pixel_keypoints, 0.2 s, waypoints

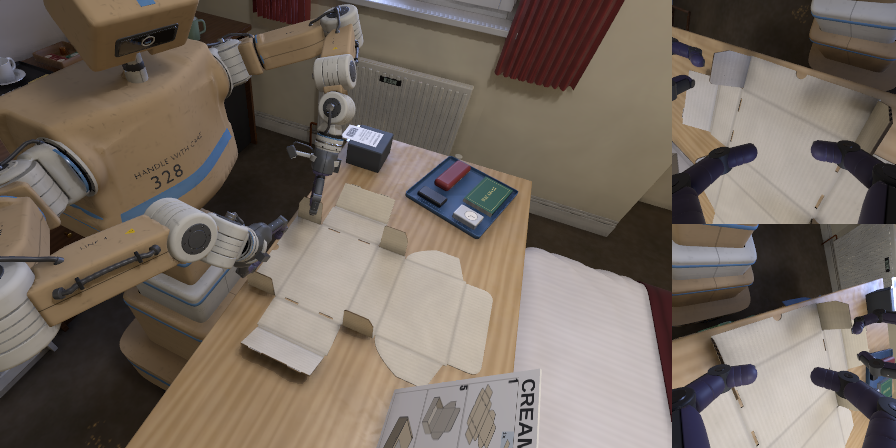R -138 50 784, 14 11 98, 62 -78 0, 47, tips 0 -32 130, 0 31 131. L -56 -29 872, -25 92 31, -5 -33 94, 47, tips 0 32 130, 0 -31 130. Base. Camera 736, 7 -68 -73

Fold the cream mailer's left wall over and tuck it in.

R407555492417551502444524484t500500500i500500500 L496421485475488479488506479t500500500i500500500 B500500500
